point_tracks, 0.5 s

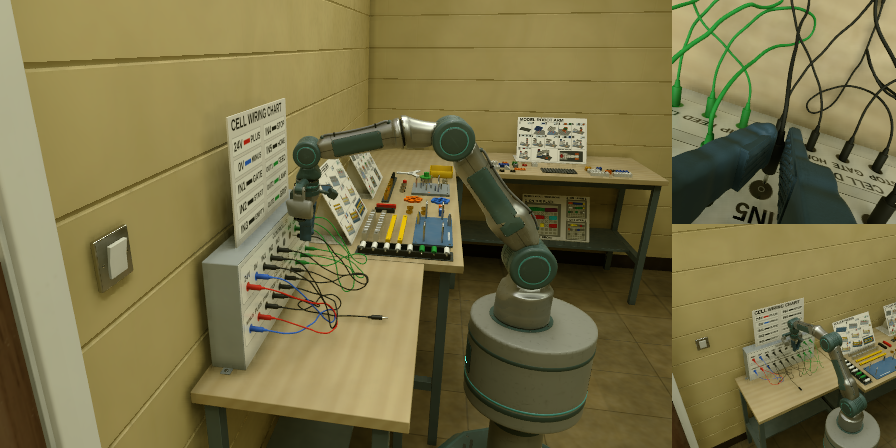R -86 35 1438, -5 91 41, -19 40 -90, 9. Base. Camera 716, 0 -94 -34
0: (306.0, 196.0, 1.388)
1: (306.2, 233.0, 1.450)
2: (303.9, 237.1, 1.425)
base: (0.000, 0.000, 0.000)

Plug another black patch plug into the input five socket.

0: (301.8, 195.8, 1.391)
1: (301.9, 232.9, 1.451)
2: (299.8, 236.5, 1.429)
